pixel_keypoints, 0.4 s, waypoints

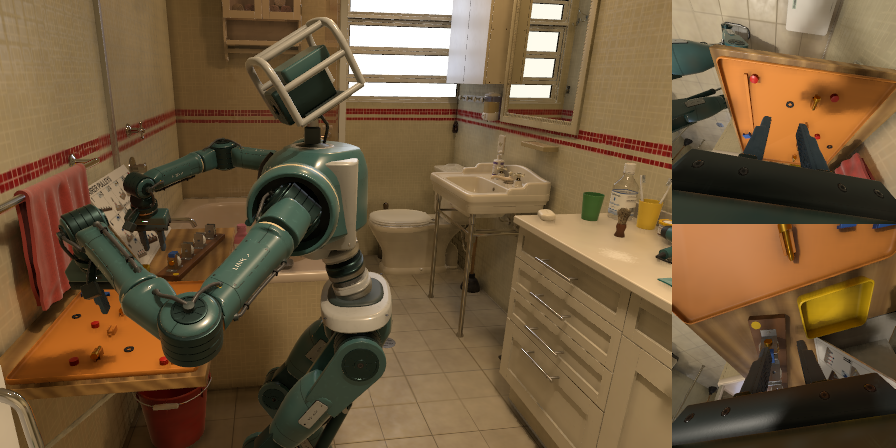R -529 65 1360, -3 80 59, -100 1 -6, 36. L -438 165 931, -3 78 63, -100 0 -4, 36. Base. Camera 590, 2 -95 -30

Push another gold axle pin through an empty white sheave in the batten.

R287522422306577419285579416 L264557500 B500500500
